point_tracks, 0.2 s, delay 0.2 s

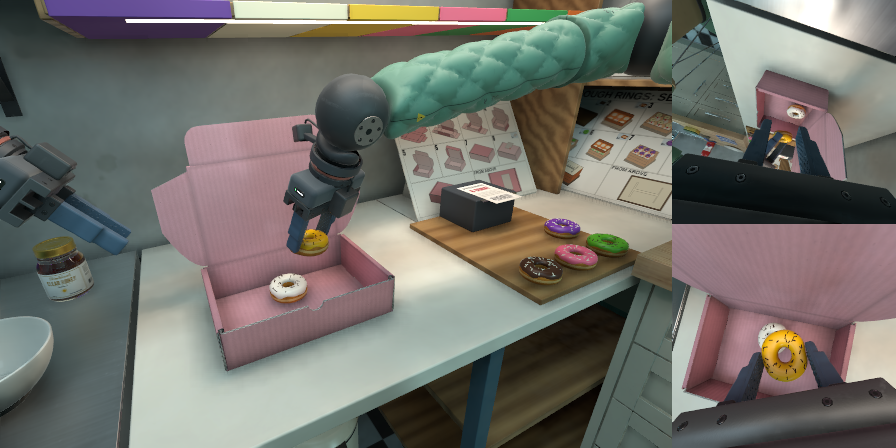R -42 18 553, -29 72 63, 64 -34 69, 55. L -261 15 416, 65 59 49, -43 -25 87, 33. Base. Camera 354, -4 -91 -40
0: (330.0, 172.1, 0.478)
1: (290.8, 243.4, 0.527)
2: (324.1, 226.0, 0.580)
10: (1.5, 168.9, 0.357)
11: (116.7, 230.0, 0.439)
12: (111.7, 242.8, 0.393)
base: (0.000, 0.000, 0.000)

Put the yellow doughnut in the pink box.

0: (275.5, 180.6, 0.467)
1: (237.9, 257.1, 0.503)
2: (269.5, 235.7, 0.564)
10: (1.1, 168.7, 0.357)
11: (116.4, 230.0, 0.439)
12: (111.4, 242.8, 0.393)
